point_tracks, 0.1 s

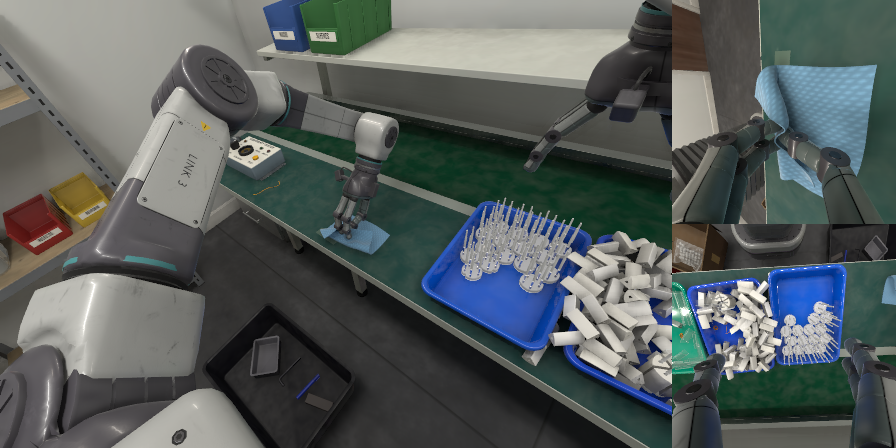R 329 -64 375, 19 70 69, -72 -38 59, 126, tips 0 -75 146, 12 74 147, -12 74 147. L 30 16 735, -26 91 32, 68 -7 73, 0, tips 0 2 145, 12 -9 145, -12 -6 147. Camera 551, -19 -70 -69
0: (651.6, 70.0, 0.293)
1: (682.0, 190.2, 0.333)
2: (535.3, 156.6, 0.418)
3: (0.000, -0.075, 0.146)
4: (0.012, 0.074, 0.147)
5: (-0.012, 0.074, 0.147)
10: (361.5, 182.4, 0.697)
11: (349.9, 229.2, 0.743)
12: (344.6, 229.8, 0.728)
13: (0.000, 0.002, 0.145)
14: (0.012, -0.009, 0.145)
15: (-0.012, -0.006, 0.147)

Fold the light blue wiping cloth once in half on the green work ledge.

0: (652.1, 69.7, 0.292)
1: (682.3, 190.3, 0.332)
2: (535.3, 156.5, 0.417)
10: (364.4, 179.5, 0.706)
11: (351.7, 226.2, 0.749)
12: (346.5, 226.5, 0.734)
13: (0.000, -0.023, 0.128)
14: (0.012, 0.007, 0.137)
15: (-0.012, 0.018, 0.135)
